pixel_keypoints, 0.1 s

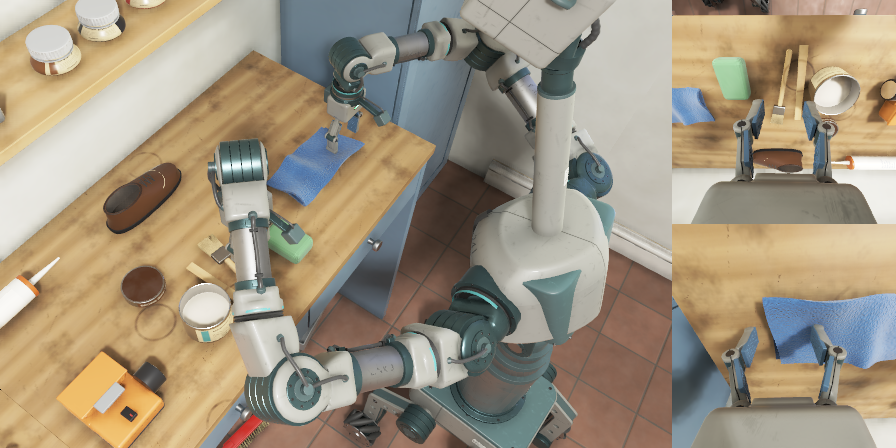R 15 -193 1379, -6 57 82, -58 65 -49, 68. L -146 36 1059, -6 56 83, -60 65 -47, 50. Camera 1052, 5 -56 -82

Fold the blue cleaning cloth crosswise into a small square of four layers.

R509317506515361504495391508 L410470500
